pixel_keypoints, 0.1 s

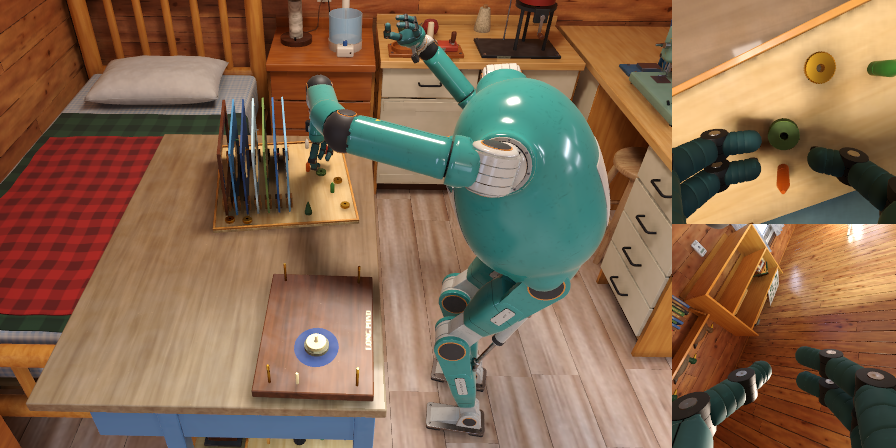R 172 -588 1661, -55 -5 -83, 83 -15 -54, 19, tips 0 -19 145, 12 18 147, -12 18 147. L -44 -174 1640, 0 79 62, -35 58 -74, 33, tips 0 26 129, 12 -24 130, -12 -24 130. Base. Camera 1765, 0 -78 -62

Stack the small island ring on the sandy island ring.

R575221500550206501564197498t500499500i500500500m500500500 L483364507480426506488410509t500500500i500500500m500500500 B500500500
